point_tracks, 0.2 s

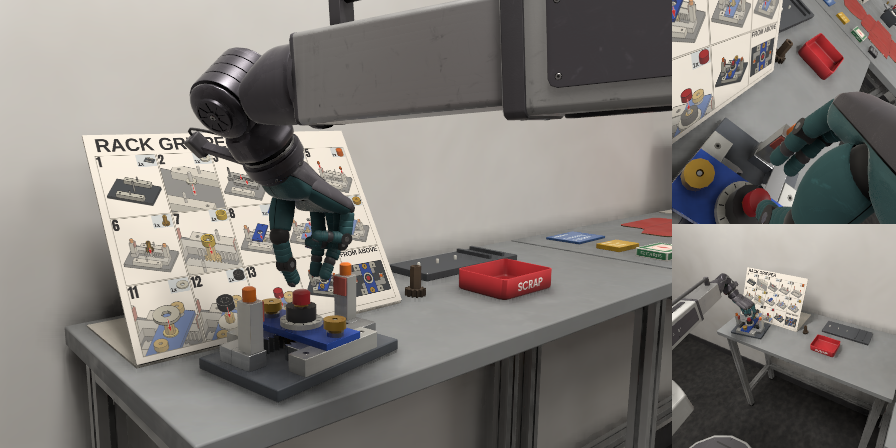R -34 55 732, 0 99 16, 67 -12 73, 30, tips 15 25 122, 23 70 123, 7 70 123, -8 31 77, -18 32 69. Camera 280, -1 -99 -16
0: (304.8, 167.1, 0.712)
1: (290.8, 273.2, 0.714)
2: (320.6, 265.8, 0.750)
3: (0.015, 0.025, 0.122)
4: (0.023, 0.070, 0.123)
5: (0.007, 0.070, 0.123)
6: (-0.008, 0.031, 0.077)
7: (-0.018, 0.032, 0.069)

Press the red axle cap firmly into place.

0: (311.8, 168.3, 0.721)
1: (297.9, 273.2, 0.722)
2: (327.2, 265.8, 0.758)
3: (0.015, 0.025, 0.123)
6: (-0.008, 0.031, 0.078)
7: (-0.018, 0.032, 0.070)
